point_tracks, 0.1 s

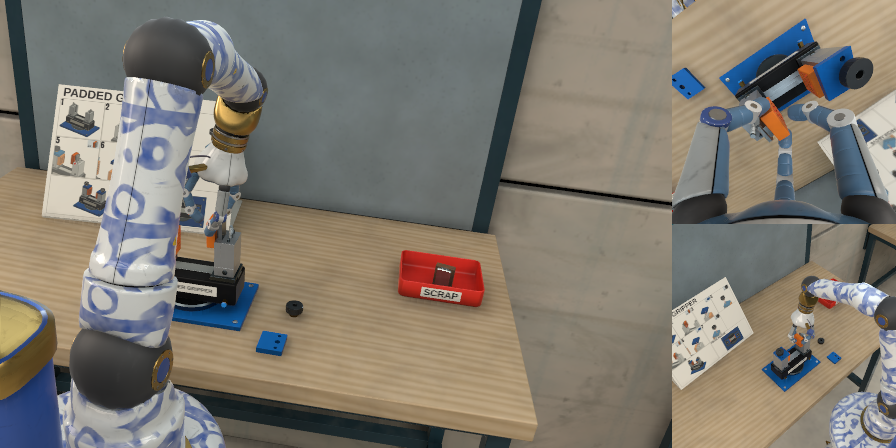R -229 -7 1145, -33 83 45, -37 -55 75, 31, tips 0 -27 147, 12 7 142, -25 17 147. Camera 706, 10 -89 -45
0: (222.7, 159.6, 1.091)
1: (209.0, 226.9, 1.126)
2: (202.6, 211.2, 1.164)
3: (0.000, -0.027, 0.147)
4: (0.012, 0.007, 0.142)
5: (-0.025, 0.017, 0.147)

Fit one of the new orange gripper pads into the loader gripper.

0: (222.4, 170.1, 1.100)
1: (207.9, 234.2, 1.140)
2: (203.4, 223.0, 1.167)
3: (0.000, -0.014, 0.142)
5: (-0.013, 0.001, 0.141)
